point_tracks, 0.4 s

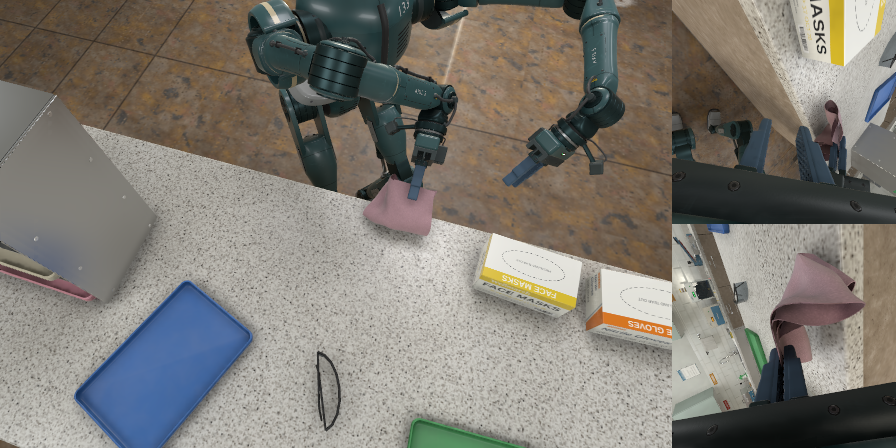R 167 -64 933, -25 97 6, 15 -2 99, 3. L 383 -95 932, -58 60 54, -68 1 -74, 29. Camera 891, -1 -45 -89
0: (426.5, 139.1, 0.926)
1: (412.4, 193.1, 0.921)
2: (412.1, 193.6, 0.944)
10: (560.2, 139.8, 0.867)
11: (507.8, 178.4, 0.914)
12: (516.3, 179.9, 0.951)

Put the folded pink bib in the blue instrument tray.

0: (408.3, 141.0, 0.857)
1: (389.6, 198.7, 0.856)
2: (390.1, 199.0, 0.876)
10: (560.1, 139.7, 0.867)
11: (507.7, 178.4, 0.914)
12: (516.3, 179.9, 0.950)
